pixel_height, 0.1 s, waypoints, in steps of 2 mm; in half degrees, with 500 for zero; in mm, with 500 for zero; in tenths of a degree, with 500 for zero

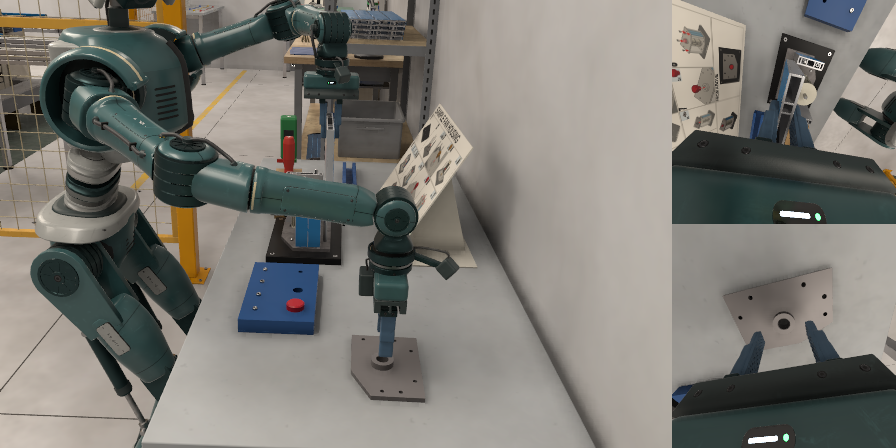R 95 530 822, 0 100 0, -3 0 -100, 58. L -1 326 1278, 1 100 0, -100 1 -3, 16. Base. Camera 1390, 1 39 92, 100 -4 0

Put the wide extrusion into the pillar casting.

R384335430 L328136527500505500484 B500500500
